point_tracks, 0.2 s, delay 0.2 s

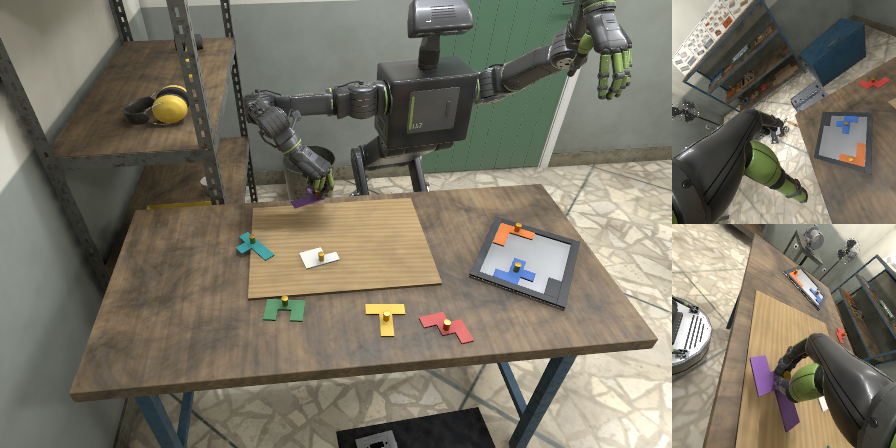R -50 -91 1277, 0 77 64, 95 20 -24, 2, tips 16 39 123, 22 52 123, 7 60 125, -10 41 57, -22 41 51. L 547 -308 1017, 0 76 65, -22 -63 74, 96, tips 15 12 123, 21 -106 124, 4 -106 125, -13 -107 122, -28 -104 102. Base. Camera 1687, -1 -76 -64
0: (315.4, 151.8, 1.200)
1: (312.8, 189.0, 1.280)
2: (320.5, 190.5, 1.274)
3: (0.016, 0.039, 0.123)
4: (0.022, 0.052, 0.123)
5: (0.007, 0.060, 0.125)
6: (-0.010, 0.041, 0.057)
7: (-0.022, 0.041, 0.051)
10: (607.8, 23.8, 0.939)
11: (571.0, 70.8, 1.060)
12: (604.2, 92.4, 0.974)
13: (0.015, 0.012, 0.123)
14: (0.021, -0.106, 0.124)
15: (0.004, -0.106, 0.125)
16: (-0.013, -0.107, 0.122)
17: (-0.028, -0.104, 0.102)
base: (0.000, 0.000, 0.000)

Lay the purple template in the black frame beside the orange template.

0: (349.4, 155.9, 1.181)
1: (345.3, 193.1, 1.262)
2: (352.0, 195.1, 1.255)
3: (0.014, 0.050, 0.119)
4: (0.023, 0.051, 0.123)
5: (0.006, 0.050, 0.121)
6: (-0.010, 0.043, 0.056)
7: (-0.021, 0.042, 0.051)
10: (607.9, 23.8, 0.939)
11: (571.0, 70.8, 1.060)
12: (604.3, 92.4, 0.974)
